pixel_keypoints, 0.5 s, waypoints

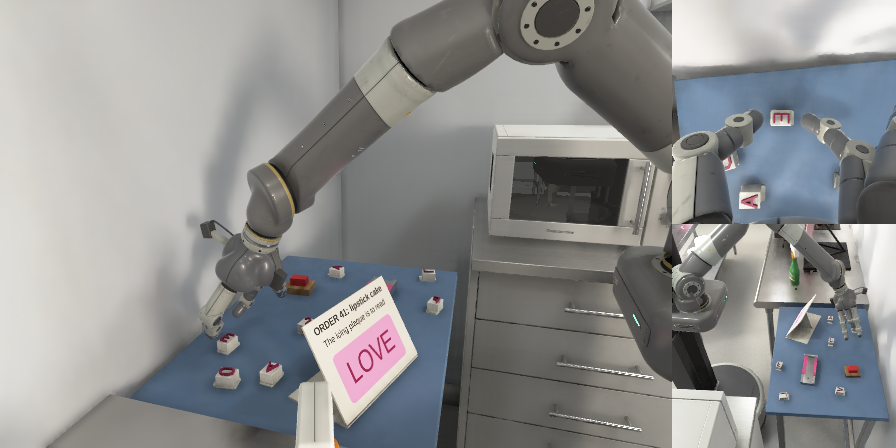R -190 163 786, -39 77 50, 44 -31 84, 44, tips 0 -37 175, 30 123 159, 0 31 178, -30 123 159. Base. Camera 454, -2 -95 -30

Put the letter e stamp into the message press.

R412568504379656499404627505t500501500i500502498m500504501r500503498 B500500500
